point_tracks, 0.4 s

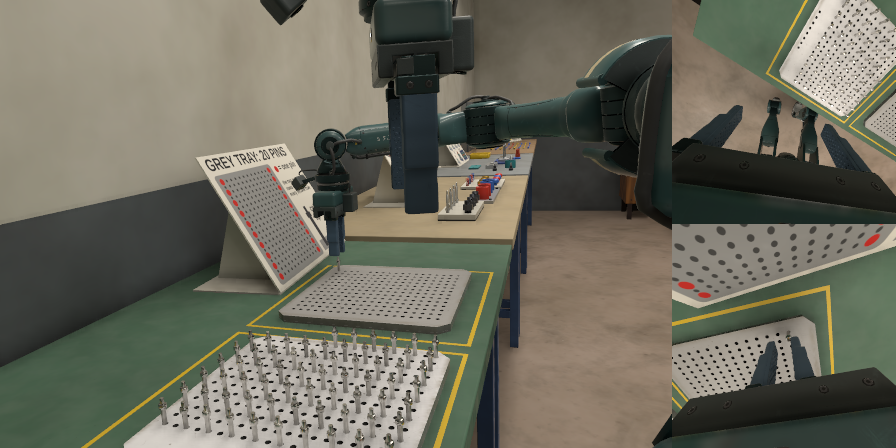R 2 49 1073, 6 98 20, 35 -20 91, 20. L 56 -31 395, 7 98 19, 3 -20 98, 110. Base. Camera 319, -7 -98 -19
0: (332.3, 188.4, 1.050)
1: (332.5, 249.6, 1.055)
2: (339.4, 244.7, 1.092)
10: (403.6, 11.9, 0.371)
11: (402.2, 172.9, 0.458)
12: (421.0, 194.6, 0.331)
base: (0.000, 0.000, 0.000)

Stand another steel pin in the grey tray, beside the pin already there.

0: (330.5, 189.6, 0.970)
1: (330.7, 255.9, 0.975)
2: (338.3, 250.4, 1.011)
10: (403.6, 12.0, 0.371)
11: (402.2, 172.9, 0.458)
12: (421.0, 194.6, 0.331)
